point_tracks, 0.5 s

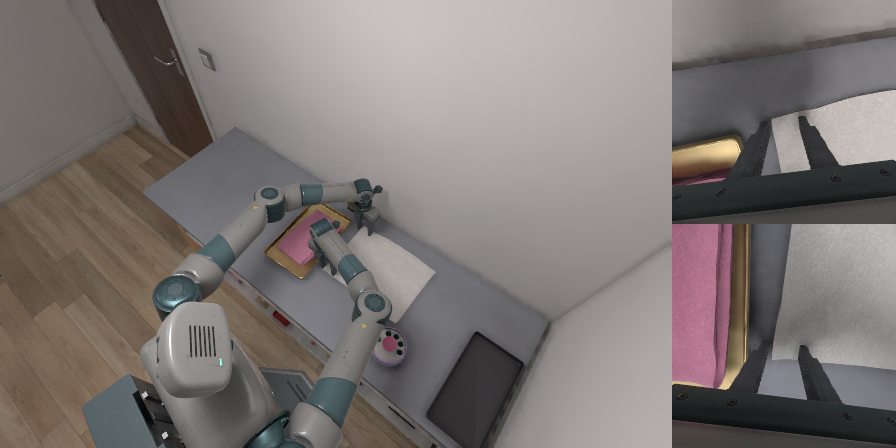R -30 176 1413, 7 59 80, 77 48 -42, 46. L 123 23 1513, 10 56 82, 77 48 -42, 46. Base. Camera 1283, -1 -56 -83
0: (324.8, 251.3, 1.317)
1: (321.3, 262.9, 1.427)
2: (334.0, 271.8, 1.399)
10: (362.8, 211.8, 1.414)
11: (370.1, 232.2, 1.499)
12: (357.7, 224.6, 1.527)
base: (0.000, 0.000, 0.000)

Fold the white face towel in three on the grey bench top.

0: (326.8, 252.9, 1.314)
1: (324.9, 265.6, 1.420)
2: (333.8, 271.8, 1.401)
10: (364.5, 213.4, 1.412)
11: (369.6, 232.3, 1.502)
12: (360.9, 226.9, 1.521)
